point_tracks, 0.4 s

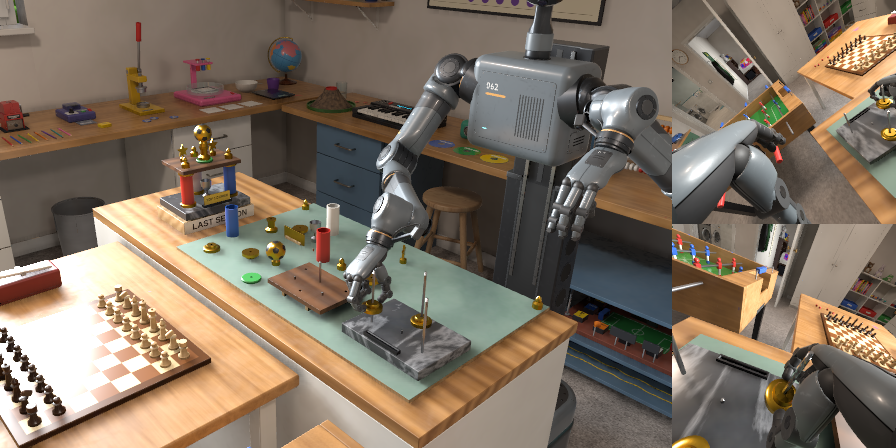R 78 184 1383, 16 97 20, -83 24 -50, 25, tips 17 18 108, 26 74 109, 6 45 65, -14 43 57. L 437 -8 1141, -2 91 41, 73 -26 63, 96, tips 17 13 122, 29 -106 123, 6 -107 125, -18 -107 121. Base. Camera 799, 2 -91 -40
0: (362.1, 254.3, 1.359)
1: (378.2, 302.9, 1.395)
2: (361.9, 309.1, 1.372)
3: (0.017, 0.018, 0.108)
4: (0.026, 0.074, 0.109)
5: (0.006, 0.045, 0.065)
6: (-0.014, 0.043, 0.057)
10: (585.8, 155.8, 1.092)
11: (588.9, 210.6, 1.177)
12: (557.6, 226.9, 1.105)
13: (0.017, 0.013, 0.122)
14: (0.029, -0.106, 0.123)
15: (0.006, -0.107, 0.125)
16: (-0.018, -0.107, 0.121)
base: (0.000, 0.000, 0.000)

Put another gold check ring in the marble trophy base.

0: (361.6, 267.2, 1.372)
1: (374.9, 316.2, 1.404)
2: (364.1, 320.4, 1.389)
3: (0.018, 0.025, 0.107)
4: (0.026, 0.067, 0.107)
5: (0.006, 0.045, 0.064)
6: (-0.013, 0.043, 0.057)
10: (585.8, 155.7, 1.092)
11: (588.9, 210.6, 1.177)
12: (557.6, 226.9, 1.105)
